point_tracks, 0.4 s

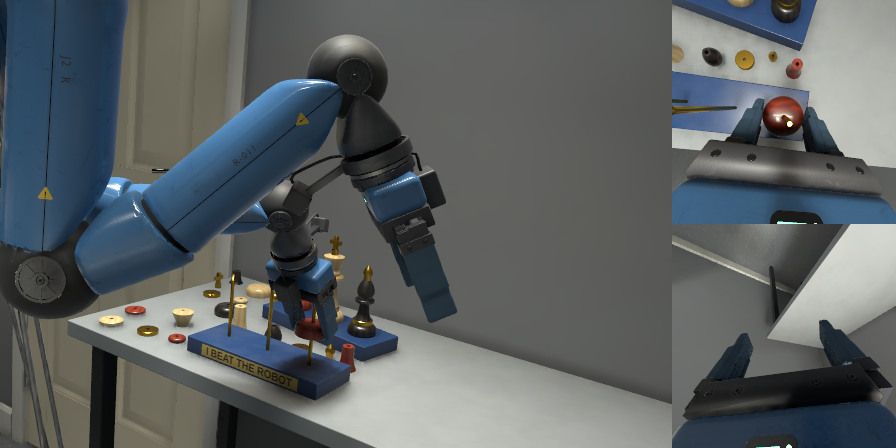R 91 64 686, 36 90 25, -10 -23 97, 94. L -36 157 1081, 17 81 56, 82 20 -54, 55. Base. Camera 467, 10 -98 -19
0: (384.4, 177.7, 0.656)
1: (439.2, 306.5, 0.631)
2: (413.5, 269.6, 0.741)
10: (296.8, 263.1, 1.014)
11: (331.5, 328.6, 1.061)
12: (293.9, 315.7, 1.101)
base: (0.000, 0.000, 0.000)

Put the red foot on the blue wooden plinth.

0: (384.5, 177.8, 0.656)
1: (439.2, 306.6, 0.631)
2: (413.6, 269.7, 0.741)
10: (293.7, 292.4, 1.023)
11: (325.8, 355.2, 1.072)
12: (293.6, 343.3, 1.107)
base: (0.000, 0.000, -0.001)
